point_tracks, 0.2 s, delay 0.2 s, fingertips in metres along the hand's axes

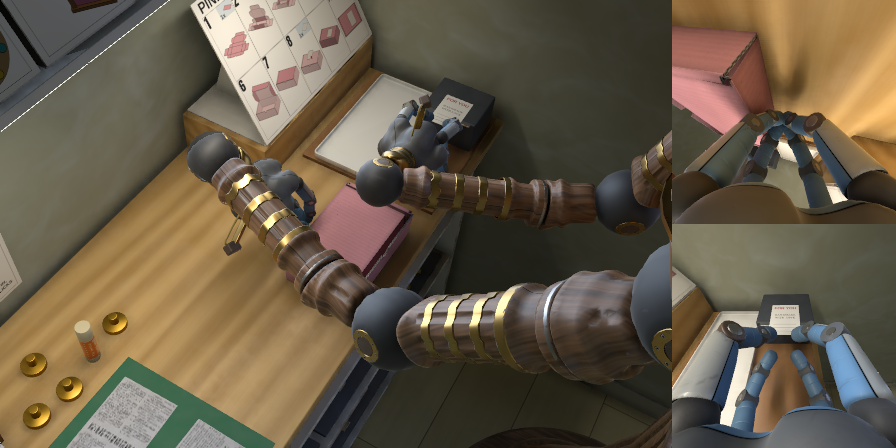R 193 -183 1572, 43 -40 81, 46 87 19, 36, tips 0 -28 179, 28 0 179, 0 28 179, -28 0 179. L -69 -7 1482, 44 35 83, -85 45 26, 0, tips 0 7 180, 9 -2 181, 0 -11 179, -10 -2 180. Base. Camera 1983, 4 -64 -77
0: (412.0, 149.9, 1.474)
1: (426.9, 117.1, 1.566)
2: (439.4, 142.5, 1.577)
3 thumb: (0.000, -0.028, 0.179)
4 index: (0.028, 0.000, 0.179)
5 middle: (0.000, 0.028, 0.179)
6 ring: (-0.028, 0.000, 0.179)
10: (265.0, 194.9, 1.382)
11: (293.4, 221.6, 1.485)
12: (302.4, 216.7, 1.479)
13 thumb: (0.000, 0.007, 0.180)
14 index: (0.009, -0.002, 0.181)
15 middle: (0.000, -0.011, 0.179)
16 ring: (-0.010, -0.002, 0.180)
base: (0.000, 0.000, 0.000)

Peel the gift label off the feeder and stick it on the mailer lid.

0: (416.5, 148.7, 1.515)
1: (434.2, 112.1, 1.597)
2: (447.3, 136.4, 1.610)
10: (265.0, 195.0, 1.382)
11: (293.4, 221.7, 1.484)
12: (302.5, 216.8, 1.479)
13 thumb: (0.000, -0.017, 0.163)
14 index: (-0.028, 0.000, 0.153)
15 middle: (0.000, 0.023, 0.154)
16 ring: (0.027, 0.000, 0.153)
